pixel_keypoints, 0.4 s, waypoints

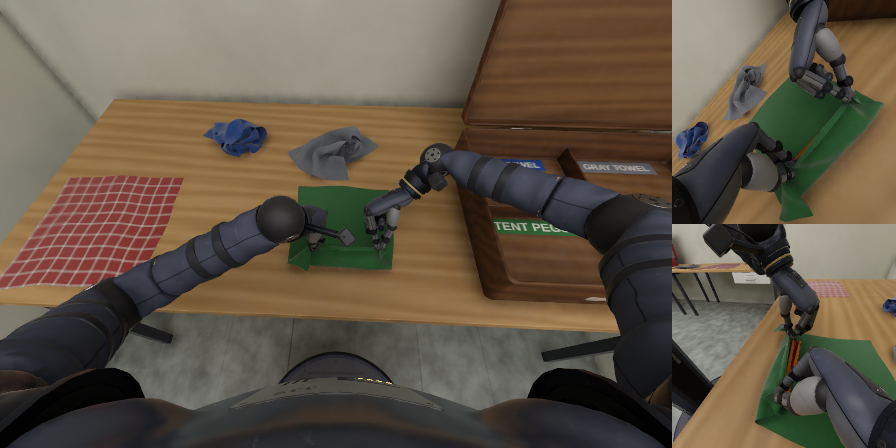R 99 46 638, -5 94 34, -99 -9 8, 0, tips 13 39 125, 17 49 125, 6 45 63, -10 43 56, -22 42 51. L -47 45 636, -4 64 77, -30 73 -62, 0, tips 15 -39 125, 25 -50 126, 6 -50 126, -10 -43 56, -22 -42 51. Base. Head 0 58. Camera 621, 0 -53 -85

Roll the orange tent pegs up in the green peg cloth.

R547452506545528506537526506t503522492i503482492m500500500r500501500l500500500 L478471512476532502480519510t501487496i498506498m500506497r500500500l501500500 B500500500 E500500
